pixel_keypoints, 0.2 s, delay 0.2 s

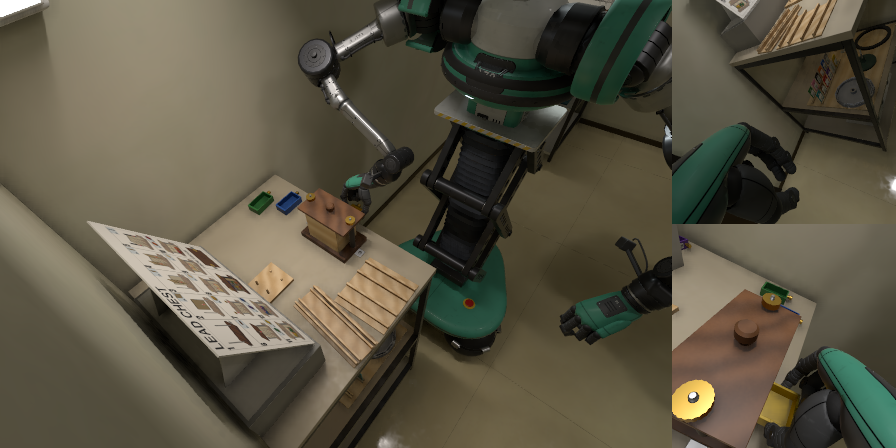R 53 -38 1054, -5 80 60, -76 -43 50, 24, tips 15 20 124, 16 74 125, 7 45 63, -10 43 56, -22 42 51. L 533 228 819, 9 63 77, 98 -20 5, 13, tips 15 -33 124, 24 -61 125, 7 -61 125, -10 -40 66, -21 -39 60. Base. Camera 1672, -9 -62 -78

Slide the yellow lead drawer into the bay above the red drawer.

R519428496519486499512480492t502523494i503478494r500500500l500500500 Lt500500500i501499500m500500500r500500500l500500500 B500500500
